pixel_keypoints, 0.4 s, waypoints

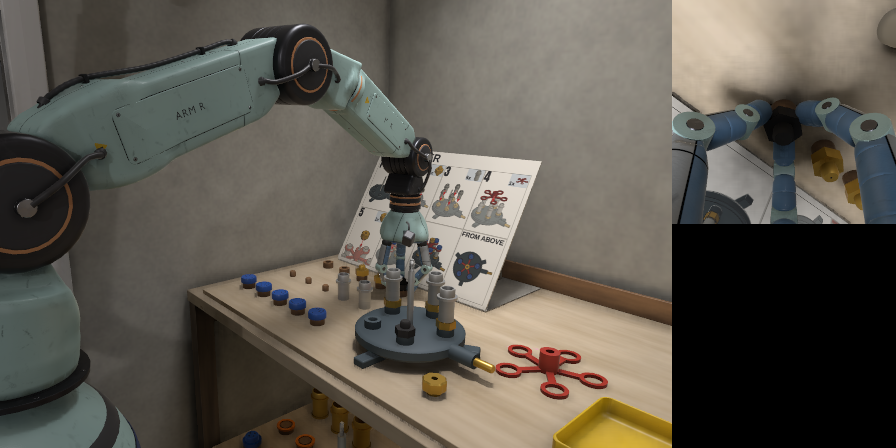R 130 118 1010, -1 98 22, -84 -13 52, 22, tips 0 -19 147, 16 9 146, -17 10 146. Camera 379, 0 -97 -23

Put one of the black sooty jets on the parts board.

R567500500575592499554585502t500497500i503502500m497502500
